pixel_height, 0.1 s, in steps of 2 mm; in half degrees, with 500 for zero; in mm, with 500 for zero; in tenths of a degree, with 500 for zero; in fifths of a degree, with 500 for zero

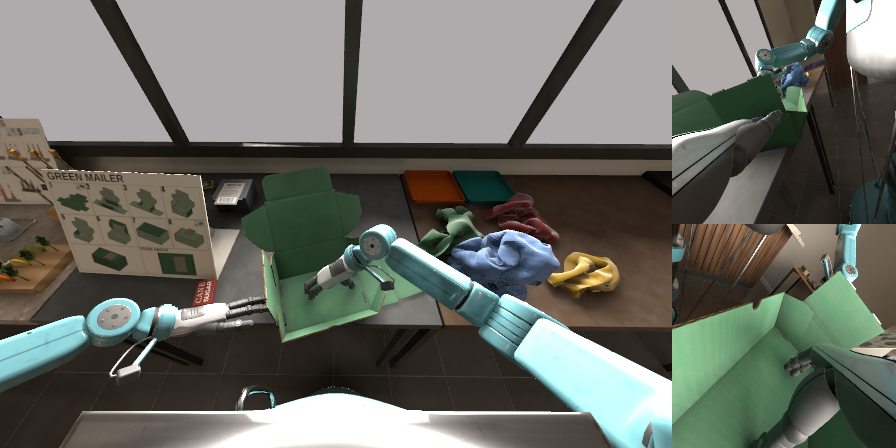R -13 589 273, -4 100 8, -97 -2 -24, 96, tips 16 -11 122, 21 106 124, 4 106 125. L -231 562 142, 36 91 -21, -77 17 -61, 31, tips 56 -104 74, 27 -143 97, 4 -157 97. Base. Head 0 49. Camera 1454, 0 75 66, 100 0 0

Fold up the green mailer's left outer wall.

R332293425499500497492t505503500i500500500m501494502 L226342441506498501499t500499500i501499500m500500500 B500500500 E501500
